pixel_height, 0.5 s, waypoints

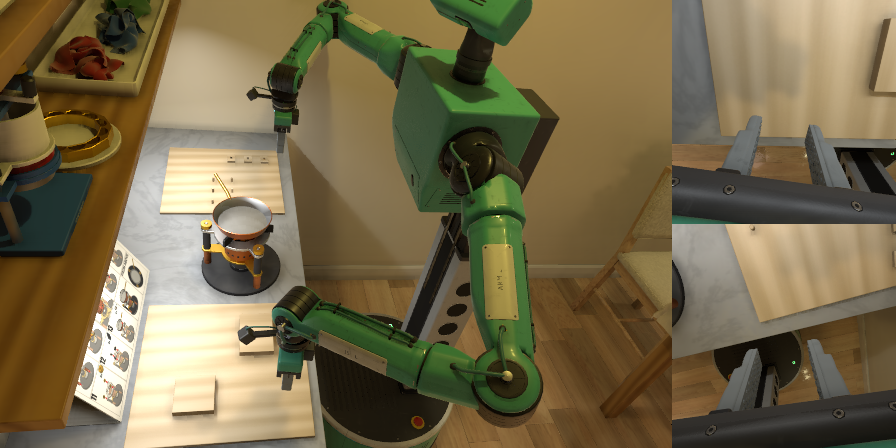R -53 788 1256, -1 100 0, -7 0 100, 44. L 31 914 569, 0 100 0, 2 0 100, 42. Base. Camera 1015, 9 65 76, 99 -14 0

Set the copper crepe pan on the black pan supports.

R281139223500500500500 L287373101
